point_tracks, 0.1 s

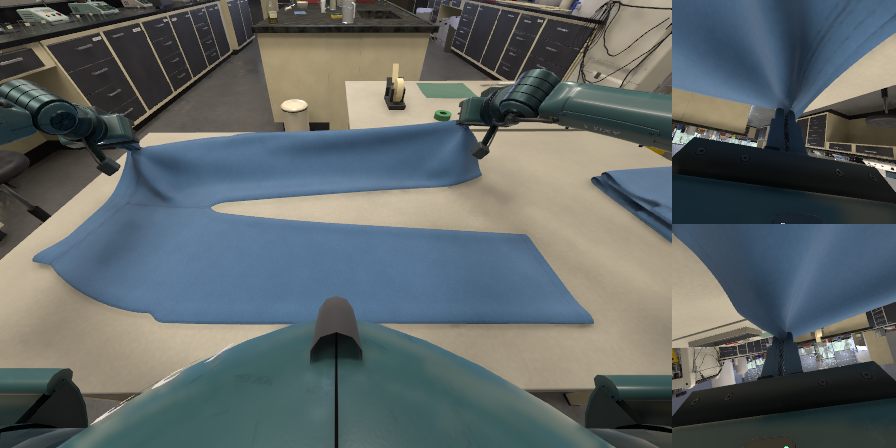R 334 -262 572, 8 -25 97, -100 -8 6, 3. L -507 -195 556, -20 -6 98, -96 23 -19, 3. Base. Head 0 48. Camera 371, 0 -67 -74
0: (494.5, 109.1, 0.456)
1: (470.4, 120.8, 0.571)
2: (461.1, 120.3, 0.572)
10: (88.6, 127.5, 0.438)
11: (125.5, 145.3, 0.554)
12: (135.8, 143.8, 0.558)
base: (0.000, 0.000, 0.000)
head: (0.001, 0.838)

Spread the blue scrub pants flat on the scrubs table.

0: (501.8, 107.3, 0.436)
1: (476.2, 116.0, 0.549)
2: (467.2, 115.5, 0.550)
10: (80.6, 128.3, 0.426)
11: (120.2, 143.0, 0.540)
12: (130.1, 141.7, 0.544)
